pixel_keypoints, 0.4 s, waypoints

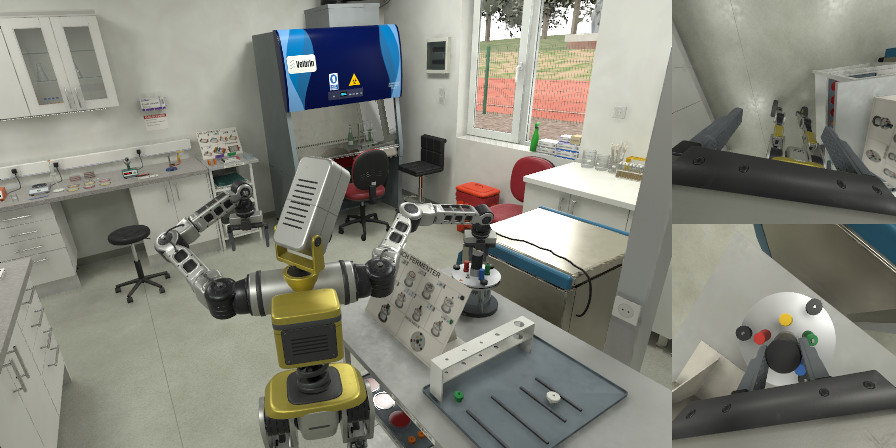R 548 130 1616, 12 78 62, 98 2 -20, 41. L -307 76 1499, 7 92 39, 99 -12 11, 110. Base. Camera 1004, -7 -92 -39

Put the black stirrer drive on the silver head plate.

R642515500633550500645551501 L409484500 B500500500
